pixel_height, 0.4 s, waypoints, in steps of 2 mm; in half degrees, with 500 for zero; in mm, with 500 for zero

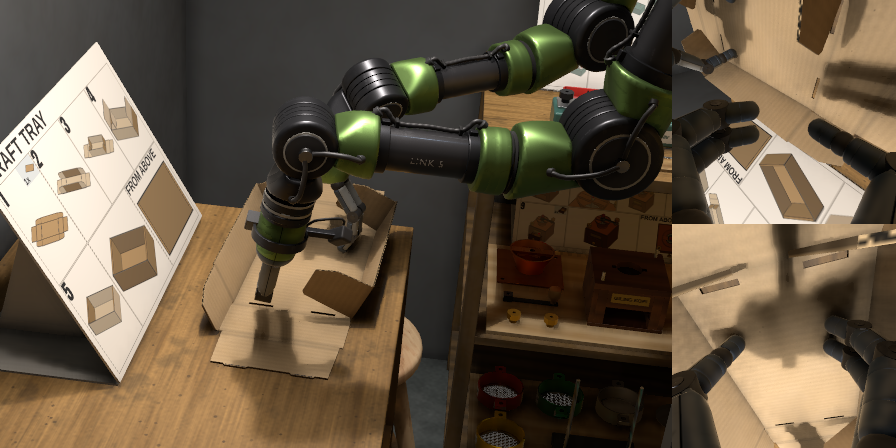R 15 803 1417, -1 100 -8, 95 -1 -30, 73, tips 0 -45 145, 12 44 146, -12 44 146. L -45 734 1230, -13 74 66, -13 64 -75, 40, tips 0 29 129, 12 -28 131, -12 -28 131. Camera 1642, 3 48 87, 100 -6 0

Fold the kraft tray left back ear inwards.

R316239414500500501502t500497500i500497502m500500500 L205249456504480523499t500500500i500499500m500500500
